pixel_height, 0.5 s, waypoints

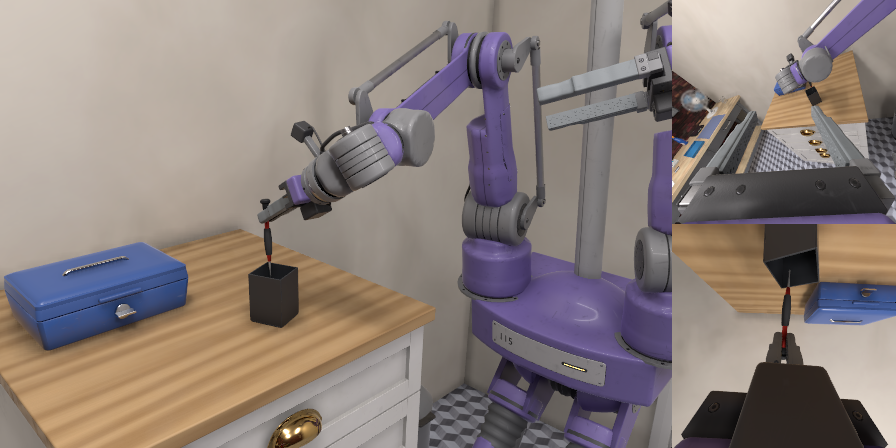R -109 286 931, -61 53 60, -72 -6 -69, 6. L 252 83 695, -90 31 32, 43 43 79, 80. Camera 458, 0 31 95, 100 0 0

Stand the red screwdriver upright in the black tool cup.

R269248113500500500494 L552108375
